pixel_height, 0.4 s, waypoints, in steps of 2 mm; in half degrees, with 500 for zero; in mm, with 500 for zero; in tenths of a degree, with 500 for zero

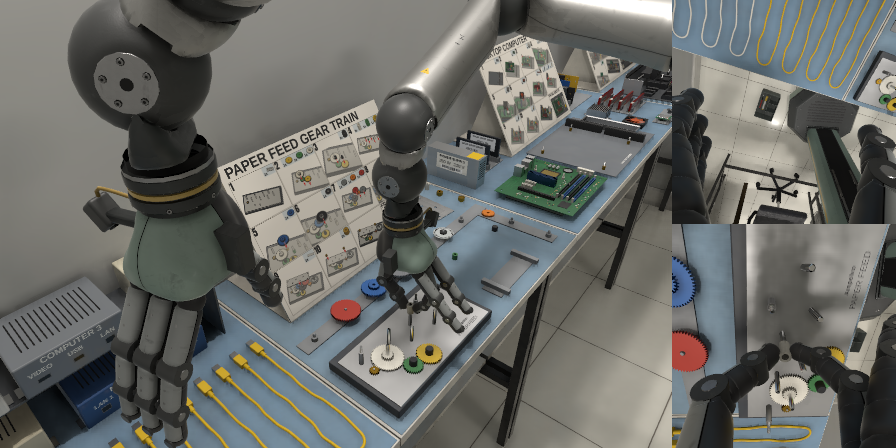R 93 551 597, 9 100 -3, 83 -9 -55, 7, tips 0 -12 145, 23 88 140, 0 12 147, -23 92 138. L -115 305 285, 0 100 0, 49 0 87, 126, tips 0 76 145, 23 -74 147, 0 -74 147, -23 -74 147. Base. Camera 1426, -3 55 84, 100 5 0

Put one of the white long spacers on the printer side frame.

R409304434500500500493t500504499i500505496m500493498r500502498 L217345560 B500500500
